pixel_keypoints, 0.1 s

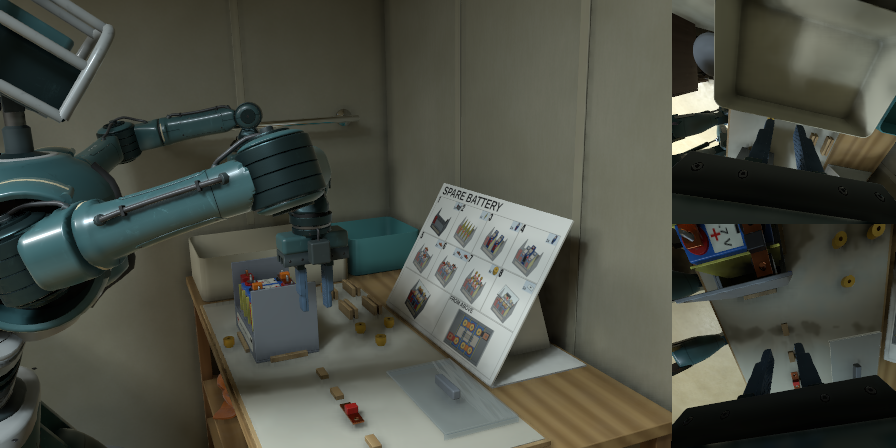R -34 129 1038, 5 97 23, 94 -12 33, 30. L -193 -50 1487, 5 97 22, 94 -12 32, 28. Base. Camera 1289, -5 -97 -23

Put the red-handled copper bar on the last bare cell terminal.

R484540462474650462503643463 L415393500429466500410469500 B500500500
